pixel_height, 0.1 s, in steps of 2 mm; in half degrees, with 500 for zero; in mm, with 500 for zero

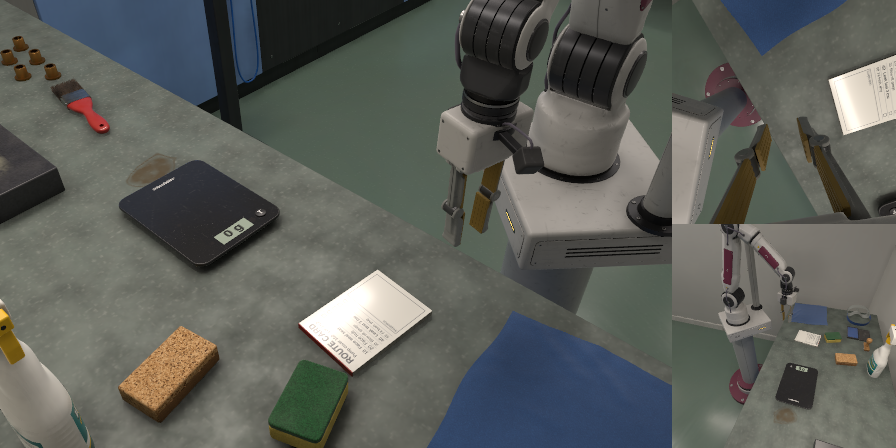R 172 566 633, -1 100 1, -83 0 -55, 36. Camera 1523, -1 67 75, 100 1 0

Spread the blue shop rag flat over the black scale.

R500260471499524500500
